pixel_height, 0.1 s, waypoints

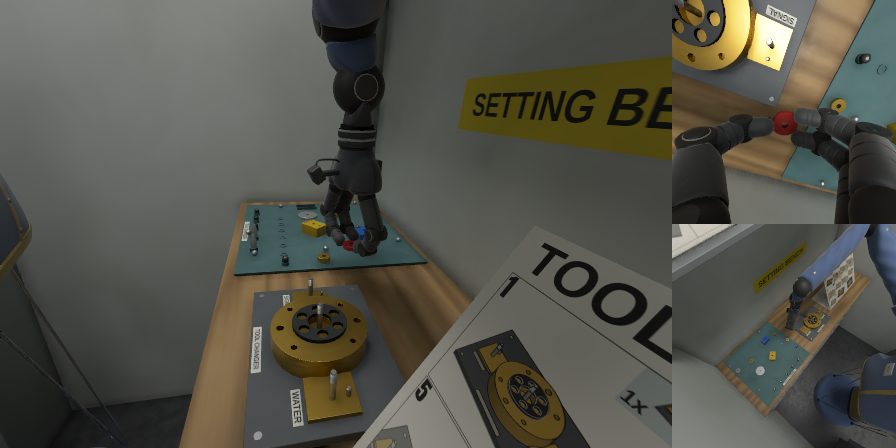R 41 239 501, 3 100 2, -48 0 88, 21, tips 0 -23 158, 15 21 160, -15 20 160. Camera 328, 2 37 93, 100 -5 0

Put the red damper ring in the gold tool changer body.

R344254096498499502485t500502499i500498499m500498499
